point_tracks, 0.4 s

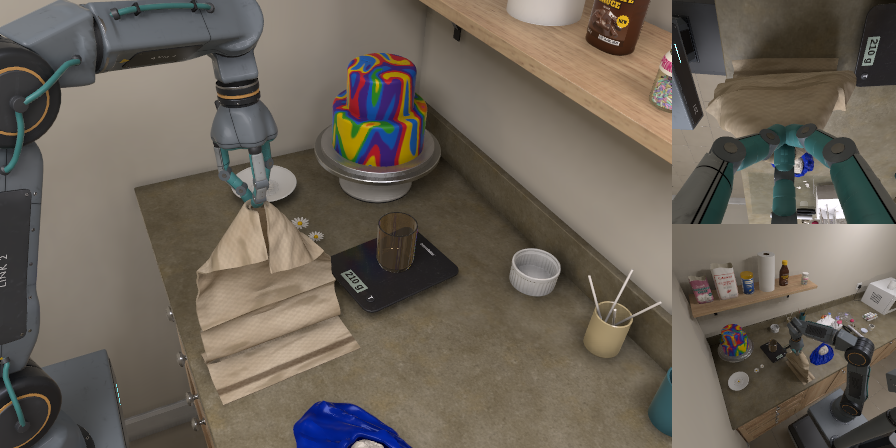R -126 -43 953, 6 87 49, 100 -3 -7, 0, tips 0 -5 147, 5 4 148, -10 6 146. Camera 844, 1 -78 -62
0: (241.5, 119.7, 0.894)
1: (245.7, 194.9, 0.954)
2: (258.7, 194.4, 0.953)
3: (0.000, -0.005, 0.147)
4: (0.005, 0.004, 0.148)
5: (-0.010, 0.006, 0.146)

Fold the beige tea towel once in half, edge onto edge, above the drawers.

0: (221.4, 110.0, 1.004)
1: (217.6, 182.3, 1.052)
2: (250.9, 179.4, 1.047)
3: (0.000, 0.023, 0.128)
4: (-0.028, -0.016, 0.117)
5: (0.021, -0.012, 0.120)
